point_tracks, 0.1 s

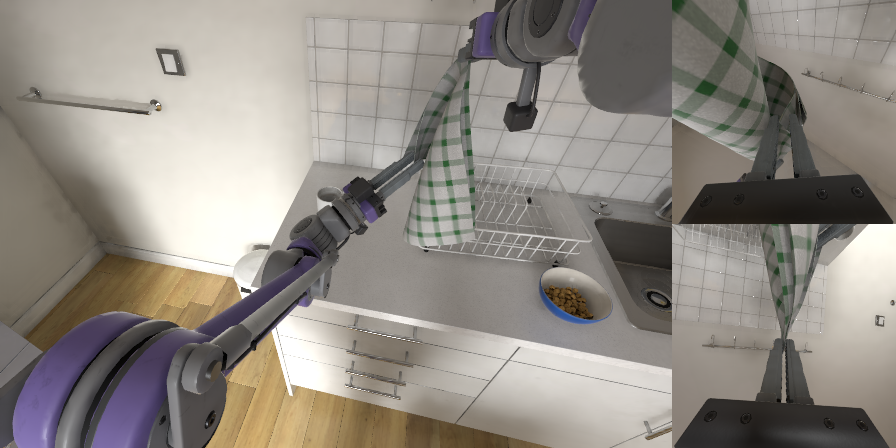R 190 -240 461, 1 -34 94, -100 -1 1, 4. L 147 -117 616, 79 -61 3, -51 -64 58, 14. Camera 707, 0 -72 -69
0: (511.5, 36.3, 0.348)
1: (477.8, 53.7, 0.461)
2: (460.6, 53.6, 0.461)
10: (362.4, 199.6, 0.612)
11: (406.5, 156.4, 0.626)
12: (418.3, 165.9, 0.606)

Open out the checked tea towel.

0: (511.5, 36.2, 0.348)
1: (478.4, 53.6, 0.461)
2: (460.0, 53.4, 0.461)
10: (361.8, 198.9, 0.614)
11: (407.0, 156.8, 0.625)
12: (416.3, 164.4, 0.610)
